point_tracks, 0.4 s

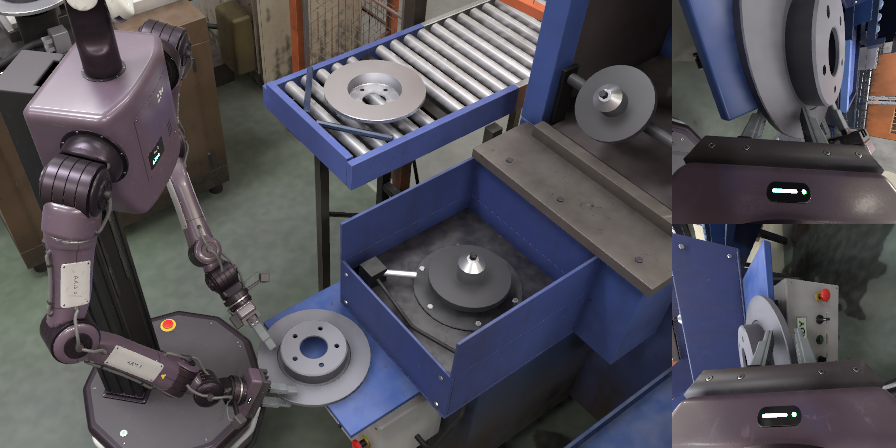R -112 407 1748, 86 20 47, -41 82 40, 29. L -166 301 1856, 58 81 0, 15 -10 -98, 47. Camera 2149, 0 -69 -72
0: (240.9, 390.8, 1.692)
1: (291.6, 388.0, 1.738)
2: (283.6, 403.2, 1.758)
10: (241.0, 304.3, 1.856)
11: (269.8, 344.0, 1.823)
12: (268.1, 342.5, 1.889)

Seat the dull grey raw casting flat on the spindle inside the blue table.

0: (240.9, 390.3, 1.691)
1: (289.0, 392.7, 1.744)
2: (285.7, 398.8, 1.752)
10: (240.9, 304.5, 1.856)
11: (269.7, 343.9, 1.831)
12: (268.4, 342.6, 1.883)
